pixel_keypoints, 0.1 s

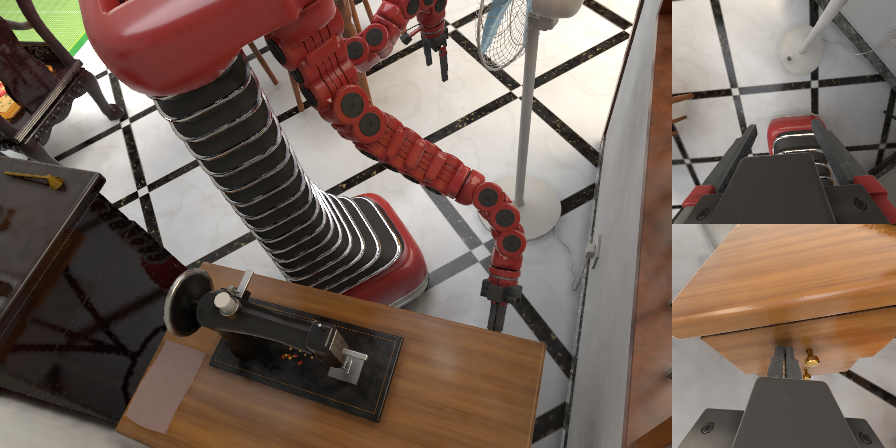R 364 269 1133, -13 99 11, -78 -17 61, 2. L 306 -470 1487, 25 53 81, 40 71 -58, 80. Camera 1811, -26 -53 -81

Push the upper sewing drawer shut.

R662602496660680494648674498 L595219500608281500591256500
